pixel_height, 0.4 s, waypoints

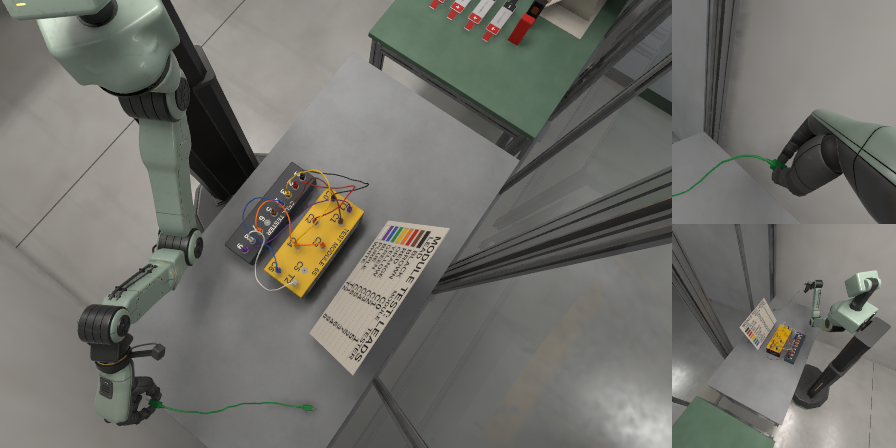R -410 983 -190, 20 95 -24, -34 -17 -93, 0, tips 21 43 148, 21 70 150, 8 54 76, -14 51 67. Base. Camera 1289, 0 98 22, 100 0 0

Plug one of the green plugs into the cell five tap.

R138368262515509508500t502517494i503482493m500499501r500499501 B500500500
